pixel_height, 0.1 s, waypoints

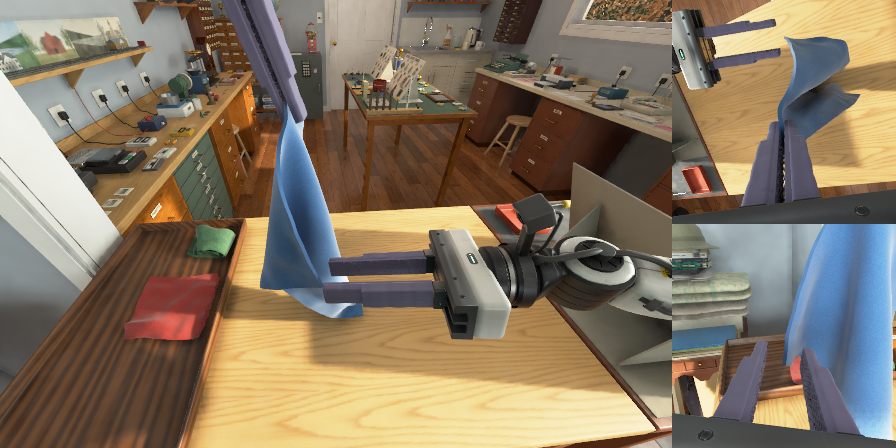R 1 254 198, -98 17 10, 13 16 98, 35. L -50 88 307, 31 95 -3, -95 31 9, 3. Base. Head -3 40. Camera 535, 0 64 77, 100 0 0

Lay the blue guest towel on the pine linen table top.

R337278282501500500500 L291110446500499500499 B500500500 E498500
